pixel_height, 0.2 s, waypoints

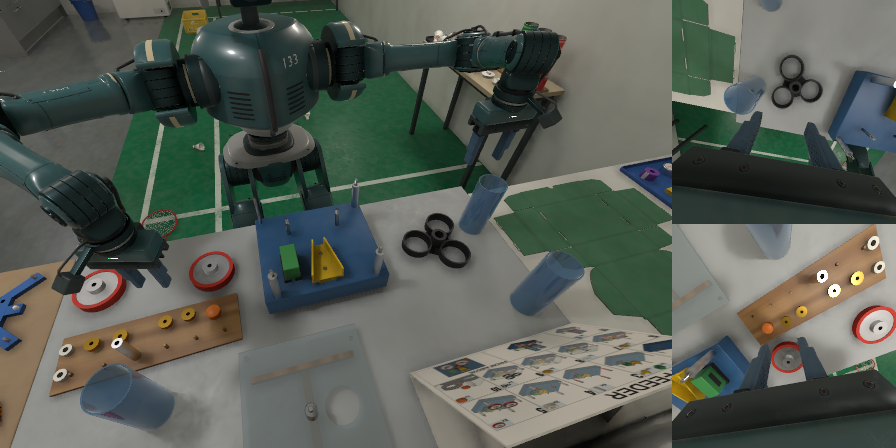R -335 493 285, 1 100 0, -100 1 -1, 38. L 329 401 546, 0 100 0, -97 0 -26, 60. Base. Camera 693, 1 76 65, 100 -1 0

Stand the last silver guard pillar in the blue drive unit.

R102310200500494501500 L483155291500499500500 B500500500
